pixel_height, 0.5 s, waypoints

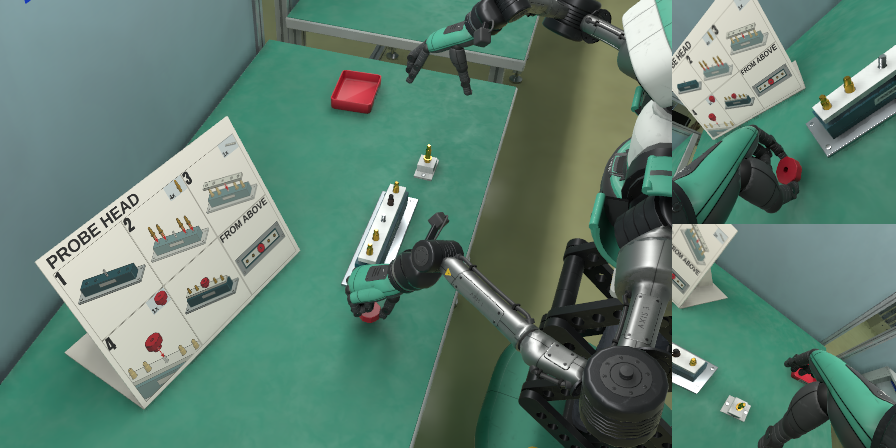R 207 816 1193, 0 100 0, -92 0 40, 96, tips 15 -12 123, 21 106 124, 4 106 125, -13 107 122, -28 104 102. L 61 999 772, 0 100 0, 95 0 -33, 20, tips 16 -23 124, 16 -71 125, 7 -45 62, -10 -43 56, -22 -42 51. Base. Camera 1036, 0 71 70, 100 0 0

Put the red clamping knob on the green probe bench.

R438082220 L368311028500500500485t501482495i502520495m500500500r500500500l501500500 B500500500
